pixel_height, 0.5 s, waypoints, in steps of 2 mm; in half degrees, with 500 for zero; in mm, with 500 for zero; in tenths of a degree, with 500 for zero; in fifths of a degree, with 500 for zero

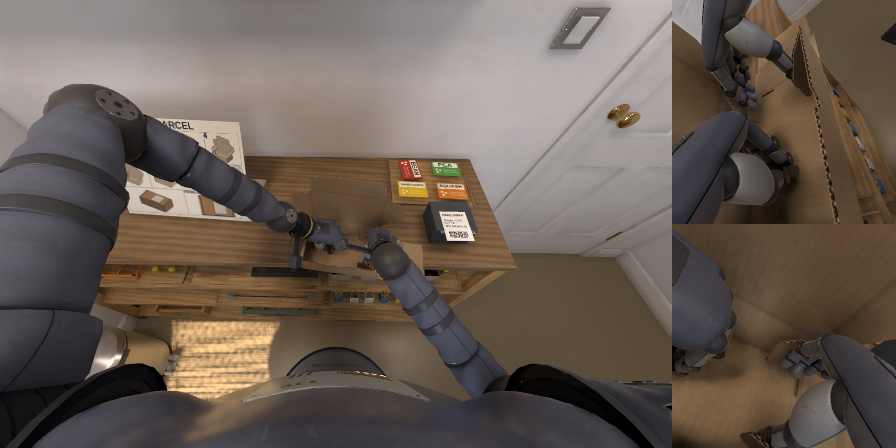R 91 616 322, -13 99 7, 23 -4 97, 71, tips 15 7 126, 21 93 126, 4 94 126, -12 100 121, -28 99 105. L -21 630 334, -1 100 9, -99 0 -17, 0, tips 13 -49 121, 21 -48 124, 5 -52 125, -13 -51 122, -28 -53 109. Base. Head 0 56. Camera 1467, 0 83 56, 100 0 0

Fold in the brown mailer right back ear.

R366250425500500500515t500490500i500504499m500504500r500500500l500500500 L327251414500500501500t508469480i498519489m500511494r500500500l500499500 B500500500 E503499
